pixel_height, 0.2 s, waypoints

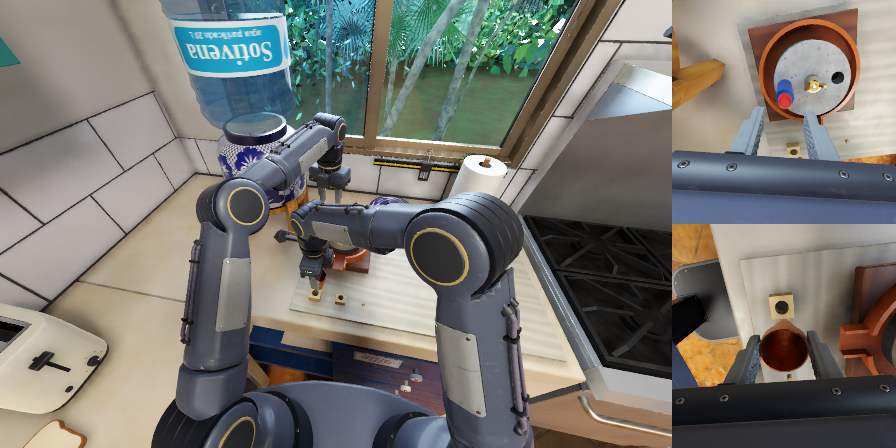R -51 570 362, 1 100 0, 20 0 98, 47. L -17 464 568, 0 100 0, 90 0 -43, 41. Base. Camera 695, 0 71 71, 100 0 0

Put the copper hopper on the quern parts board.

R313278111500500500494 L330202219500500500500
